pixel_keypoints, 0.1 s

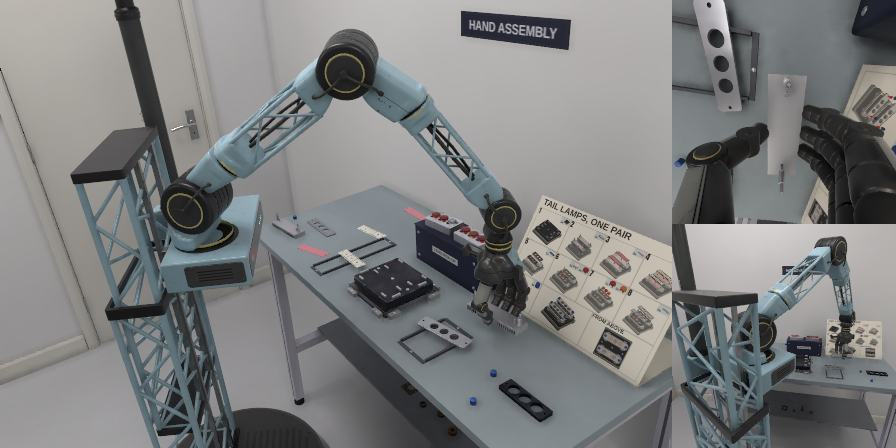R 393 213 1401, 11 89 45, 80 -35 49, 39, tips 0 -32 175, 30 30 178, 0 30 178, -30 30 178. Base. Camera 936, -10 -88 -46

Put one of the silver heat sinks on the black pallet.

R649555512644622515655610509t500517495i500491498m500491498r500491498 B500500500
